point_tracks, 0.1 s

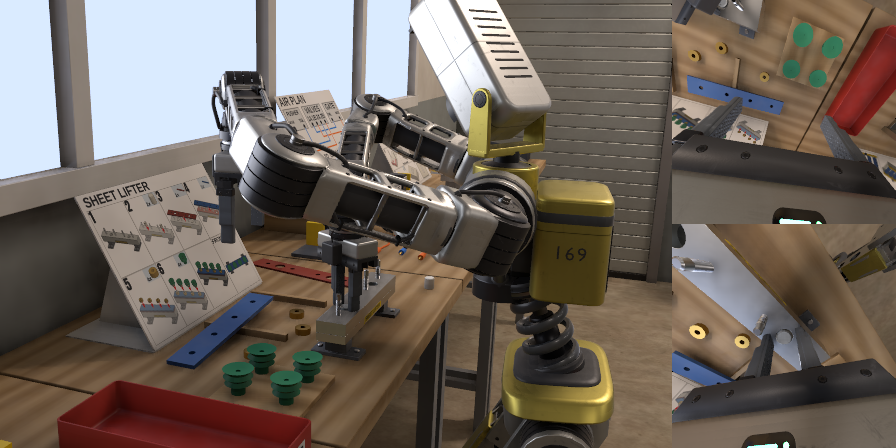R 18 137 1305, -1 97 24, 63 19 -75, 32. L -145 3 1154, -2 97 24, -27 22 -94, 110. Base. Camera 526, 2 -97 -24
0: (346.3, 235.0, 1.276)
1: (336.0, 296.4, 1.324)
2: (354.5, 304.2, 1.285)
10: (241.6, 149.2, 1.125)
11: (225.9, 234.9, 1.093)
12: (257.6, 216.2, 1.215)
base: (0.000, 0.000, 0.000)

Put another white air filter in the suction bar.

0: (346.7, 232.5, 1.276)
1: (336.3, 294.0, 1.323)
2: (354.9, 301.8, 1.285)
